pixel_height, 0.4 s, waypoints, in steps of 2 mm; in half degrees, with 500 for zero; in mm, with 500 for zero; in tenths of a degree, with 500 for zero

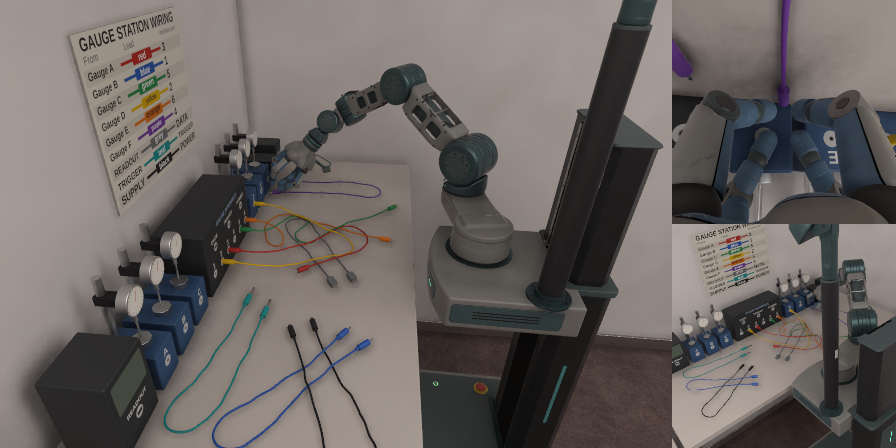R -190 660 1355, -66 75 -6, -46 -47 -75, 28, tips 0 -23 158, 23 0 158, 0 23 158, -23 0 158. Base. Camera 1566, 0 52 85, 100 0 0

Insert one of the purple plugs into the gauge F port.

R277187440500499501501t500499500i501500500m500500500r500500500 B500500500
